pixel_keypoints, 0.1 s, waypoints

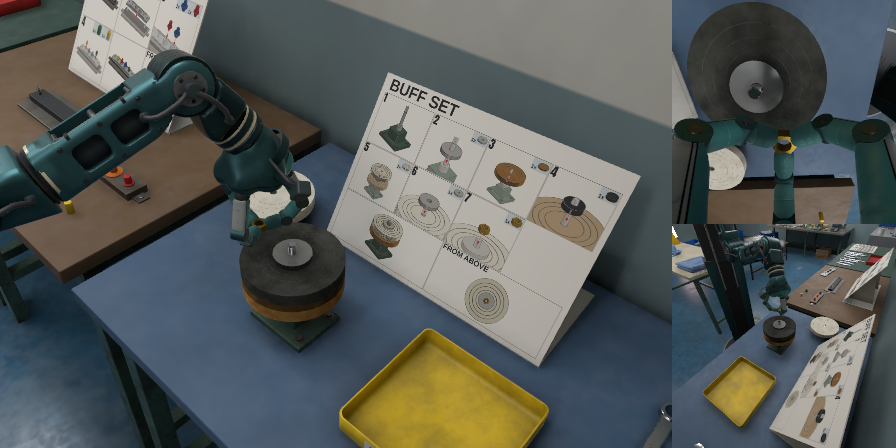R -105 9 832, -1 76 65, -97 15 -19, 13, tips 0 -15 135, 13 7 135, -12 7 135. Base. Camera 726, 2 -76 -65

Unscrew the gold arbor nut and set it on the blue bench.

R354396508374502506359505508t500517488i478486478m522487479 B500500500
